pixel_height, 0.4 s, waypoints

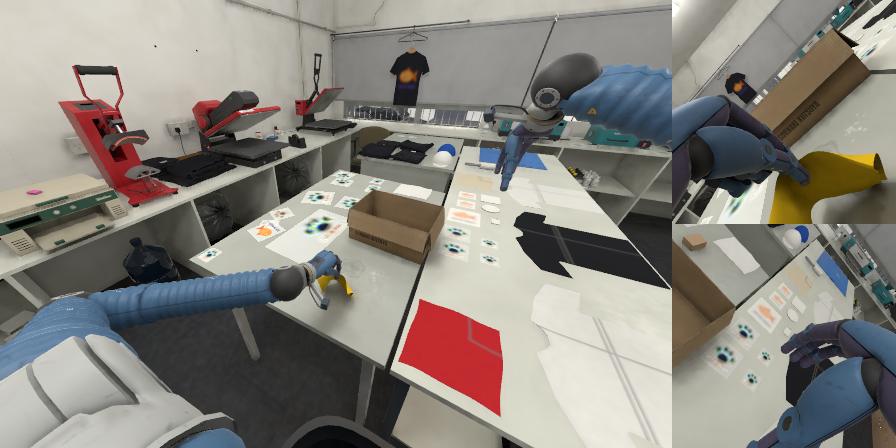R 437 221 560, 0 100 0, 49 0 87, 116, tips 15 -27 139, 23 111 142, 6 111 142, -11 112 137. L -1 556 544, 31 85 44, -49 53 -69, 0, tips 17 -36 144, 15 -49 144, 7 -35 71, -9 -36 58. Camera 649, 0 54 84, 100 1 0

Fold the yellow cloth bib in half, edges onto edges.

R502177429 L336270105497501503500t501466493i506532481m500500497r500500500
